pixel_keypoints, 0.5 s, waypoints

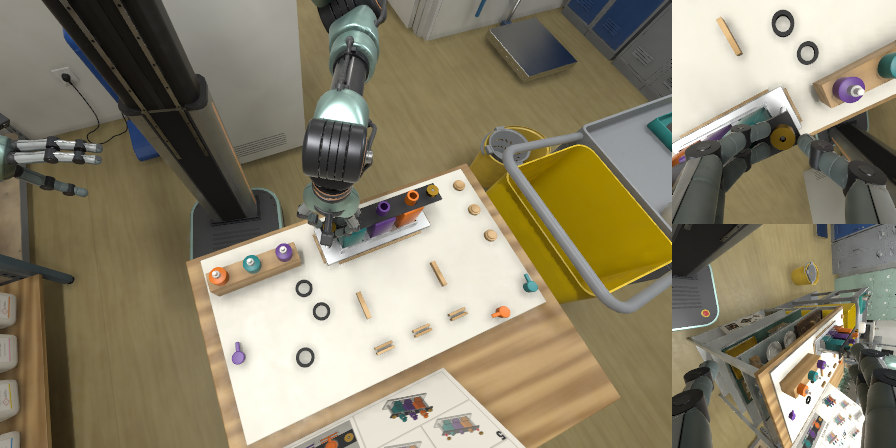R -459 -91 551, 71 11 70, 68 -37 -63, 126, tips 0 -75 146, 12 74 147, -12 74 147. L -13 1 584, -5 38 92, -99 -15 1, 27, tips 0 22 146, 12 -21 147, -12 -21 147. Base. Camera 692, 5 -38 -92

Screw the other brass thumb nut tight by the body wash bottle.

R151398500t500500500i500500500m500500500 L495458506484507496501494513t500500499i500500500m500500500 B500500500
